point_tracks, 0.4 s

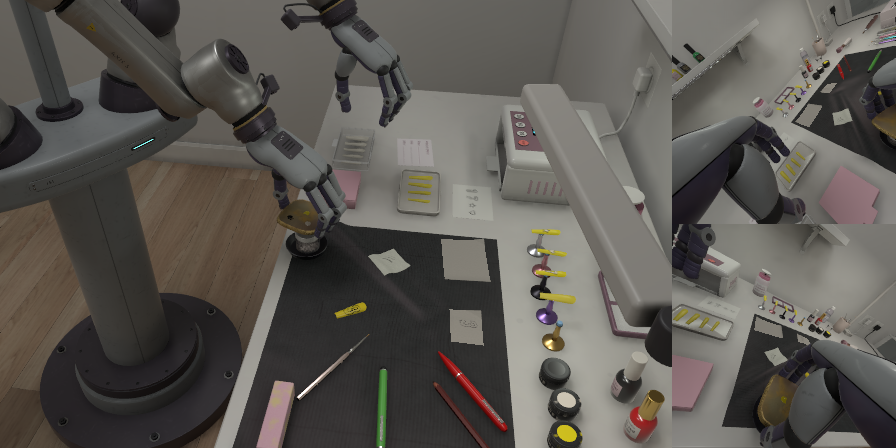R -44 -21 954, 4 73 69, 86 33 -39, 70, tips 17 8 137, 26 94 138, 5 95 138, -16 93 134. L 52 -193 1037, 0 78 63, -86 -32 39, 60, tips 17 -13 137, 26 -90 138, 5 -90 137, -15 -90 134. Camera 660, 0 -78 -63
0: (300.7, 147.2, 0.872)
1: (282.8, 200.6, 0.972)
2: (331.5, 218.9, 0.936)
3: (0.017, 0.008, 0.137)
4: (0.026, 0.094, 0.138)
5: (0.005, 0.095, 0.138)
6: (-0.016, 0.093, 0.134)
10: (368.1, 41.3, 0.961)
11: (344.9, 103.5, 1.053)
12: (386.6, 115.3, 1.021)
13: (0.017, -0.013, 0.137)
14: (0.026, -0.090, 0.138)
15: (0.005, -0.090, 0.137)
16: (-0.015, -0.090, 0.134)

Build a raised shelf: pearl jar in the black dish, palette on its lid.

0: (301.5, 152.4, 0.876)
1: (287.5, 206.4, 0.973)
2: (328.0, 221.8, 0.943)
3: (0.017, 0.016, 0.137)
4: (0.026, 0.089, 0.138)
5: (0.005, 0.092, 0.138)
6: (-0.016, 0.092, 0.134)
10: (368.1, 41.3, 0.961)
11: (345.0, 103.5, 1.053)
12: (386.7, 115.3, 1.021)
13: (0.017, -0.012, 0.136)
14: (0.026, -0.089, 0.138)
16: (-0.016, -0.090, 0.134)
